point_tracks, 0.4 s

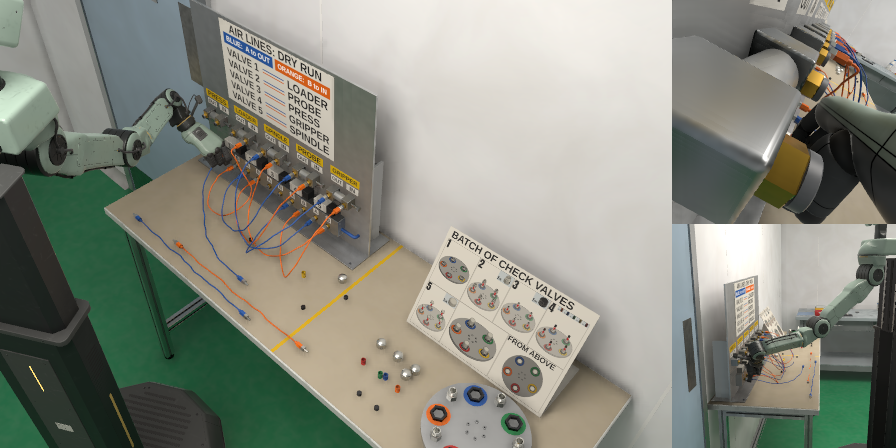R -383 -204 2208, 21 63 75, 74 41 -54, 0, tips 21 43 129, 25 68 131, 8 55 76, -14 52 68. Base. Camera 1464, 0 -71 -70
0: (207.8, 135.9, 2.118)
1: (218.5, 161.0, 2.213)
2: (222.3, 163.1, 2.203)
3: (0.021, 0.043, 0.129)
4: (0.025, 0.068, 0.131)
5: (0.008, 0.055, 0.076)
6: (-0.014, 0.052, 0.068)
base: (0.000, 0.000, 0.000)

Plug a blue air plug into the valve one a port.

0: (207.7, 136.3, 2.119)
1: (218.2, 161.4, 2.214)
2: (222.0, 163.6, 2.203)
3: (0.022, 0.048, 0.127)
4: (0.026, 0.063, 0.129)
6: (-0.014, 0.052, 0.067)
